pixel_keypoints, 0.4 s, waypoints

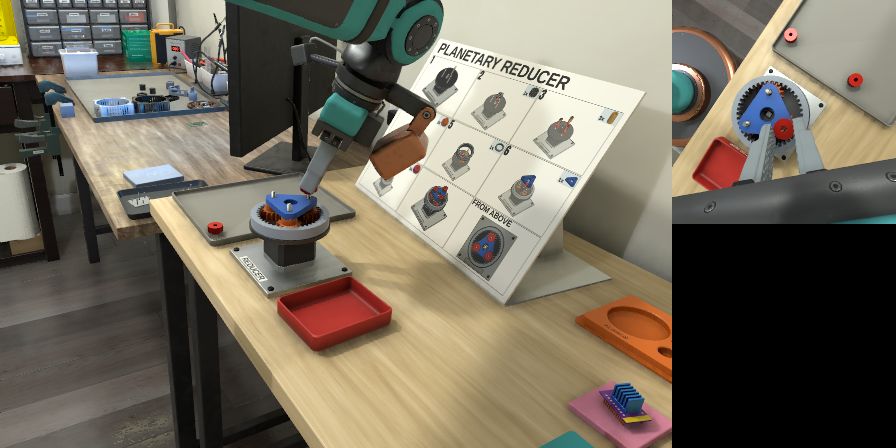R -30 -60 740, -44 77 46, 21 -41 89, 21. Camera 394, 5 -90 -43

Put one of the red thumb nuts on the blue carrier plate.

R516318503473440516478432490
